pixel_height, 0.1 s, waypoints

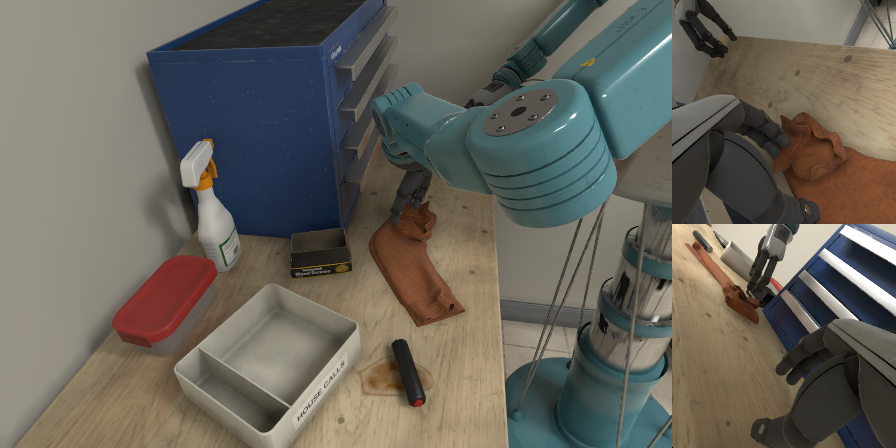R 275 451 943, -33 92 -21, -78 -39 -49, 51, tips 15 14 124, 21 79 125, 4 79 125. L 84 440 660, -26 96 -3, -52 -17 -84, 62, tips 15 -9 124, 21 -85 125, 4 -86 126. Base. Camera 512, -5 57 82, 100 9 0

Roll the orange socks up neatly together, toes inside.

R471138062t500499500i500500501m500500500 L404205078493502504499t500500500i500500500m500500500 B500500500
